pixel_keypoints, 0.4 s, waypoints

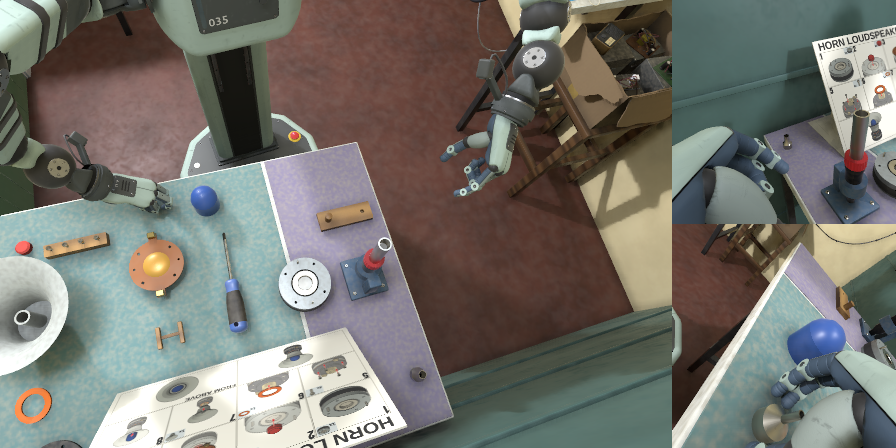R -377 -43 824, -10 35 93, 99 -1 11, 40, tips 13 13 104, 20 66 105, 5 66 105, -9 34 56. L 195 -82 672, -71 39 58, -25 -92 31, 36, tips 13 -6 104, 13 -72 105, 5 -37 62, -8 -34 55. Base. Camera 807, 10 -34 -93

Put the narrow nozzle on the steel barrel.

R293427500301467501329467500t500505500i500496500m500496500r500500499 L686369500611405499621445501t500500500i501500500m500500500r500500500 B500500500
